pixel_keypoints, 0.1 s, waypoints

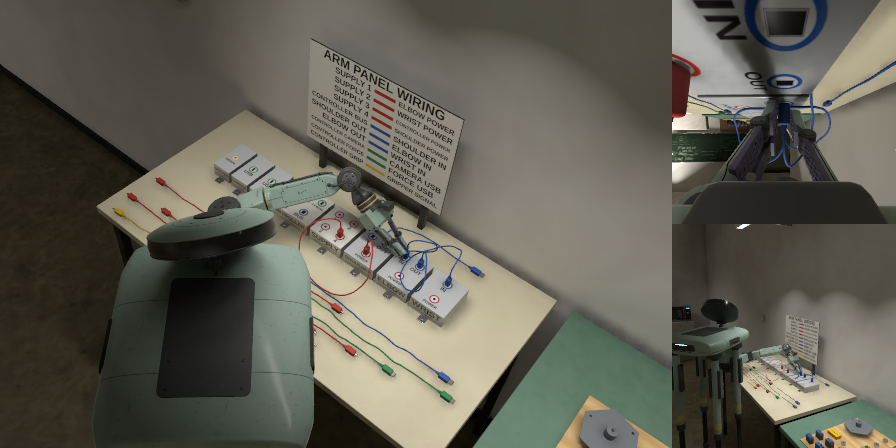R 186 68 1983, 60 79 11, 64 -56 53, 15. Base. Camera 1586, 6 -67 -74

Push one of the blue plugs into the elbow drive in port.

R540486502562539505566534501 B500500500
